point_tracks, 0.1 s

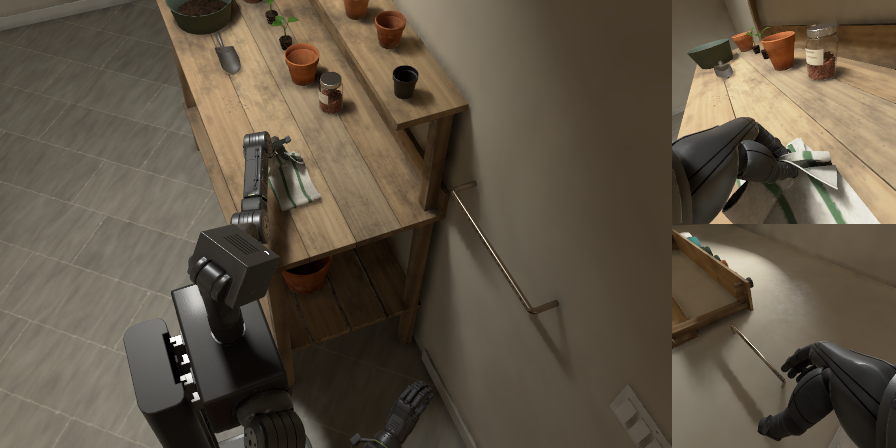R 190 404 1544, 66 -24 71, 12 -90 -41, 60, tips 12 3 104, 17 76 105, 3 76 105, -11 76 102, -23 74 92. L -162 -213 2139, 44 54 72, 23 70 -67, 0, tips 14 -35 106, 19 -44 106, 4 -39 106, -10 -38 102, -23 -75 92. Camera 1623, 0 -60 -80
0: (385.7, 421.0, 1.459)
1: (414.2, 411.2, 1.561)
2: (420.0, 383.7, 1.528)
3: (0.012, 0.003, 0.104)
4: (0.017, 0.076, 0.105)
5: (0.003, 0.076, 0.105)
6: (-0.011, 0.076, 0.102)
7: (-0.023, 0.074, 0.092)
10: (265.1, 132.6, 2.053)
11: (284.9, 158.5, 2.132)
12: (283.8, 154.5, 2.146)
13: (0.014, -0.035, 0.106)
14: (0.019, -0.044, 0.106)
15: (0.004, -0.039, 0.106)
16: (-0.010, -0.038, 0.102)
17: (-0.023, -0.075, 0.092)

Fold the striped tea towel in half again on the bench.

0: (385.7, 421.0, 1.459)
1: (414.2, 411.1, 1.561)
2: (420.0, 383.7, 1.528)
3: (0.013, 0.004, 0.105)
4: (0.017, 0.075, 0.105)
5: (0.004, 0.075, 0.105)
6: (-0.011, 0.075, 0.102)
7: (-0.023, 0.076, 0.091)
10: (264.9, 132.8, 2.057)
11: (284.7, 158.7, 2.136)
12: (283.6, 154.6, 2.150)
13: (0.014, -0.049, 0.101)
14: (0.017, -0.034, 0.102)
15: (0.004, -0.035, 0.104)
17: (-0.023, -0.075, 0.091)
